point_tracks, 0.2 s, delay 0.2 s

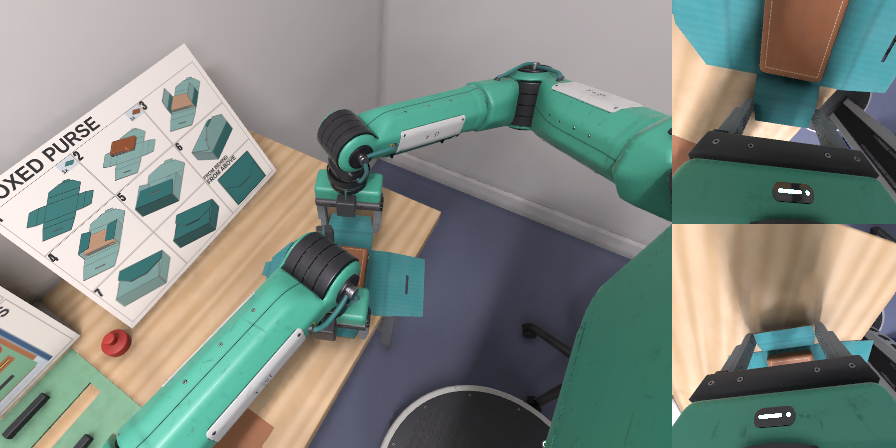R 27 -2 749, 5 58 81, 99 9 -13, 88. L -5 168 634, 6 55 84, 99 9 -13, 88. Base. Camera 645, -6 -56 -82
0: (347.7, 179.7, 0.651)
1: (321.6, 219.3, 0.756)
2: (377.5, 224.4, 0.742)
10: (326.2, 297.7, 0.534)
11: (365.0, 330.4, 0.627)
12: (299.8, 322.0, 0.641)
base: (0.000, 0.000, 0.000)

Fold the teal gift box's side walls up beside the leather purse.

0: (347.3, 177.0, 0.646)
1: (321.4, 220.0, 0.746)
2: (377.0, 224.9, 0.732)
10: (325.6, 295.1, 0.529)
11: (364.8, 325.1, 0.625)
12: (300.7, 316.9, 0.639)
